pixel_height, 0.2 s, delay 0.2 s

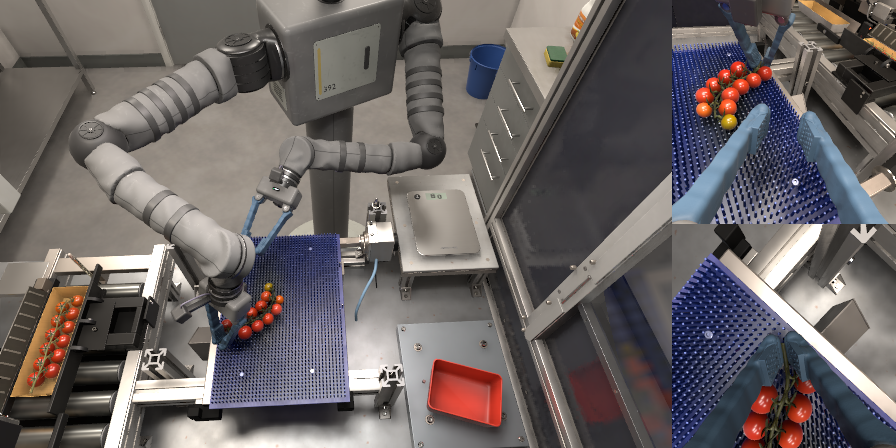R -242 850 300, -20 94 -28, -81 0 59, 3. L -193 794 503, -42 36 -83, -89 0 45, 28. Camera 1033, 0 82 58, 100 0 0

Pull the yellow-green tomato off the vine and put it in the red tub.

R222338183500500500497 L256256229505492498503
